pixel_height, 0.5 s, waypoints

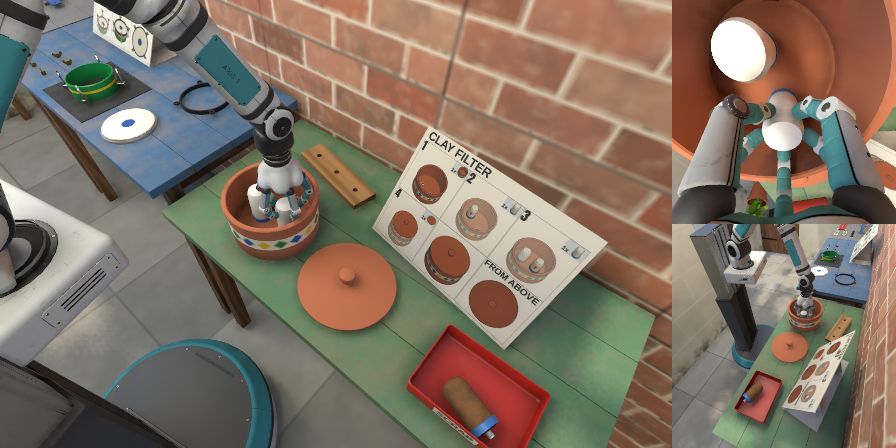R -123 691 608, 0 100 0, 92 0 -38, 47, tips 0 -29 146, 27 -9 146, 18 25 146, -20 27 146, -32 -10 146. Base. Camera 805, 0 78 62, 100 0 0

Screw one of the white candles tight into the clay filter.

R285205113500620500485t499510496i492502497m492492496r506484493l515506494 B500500500
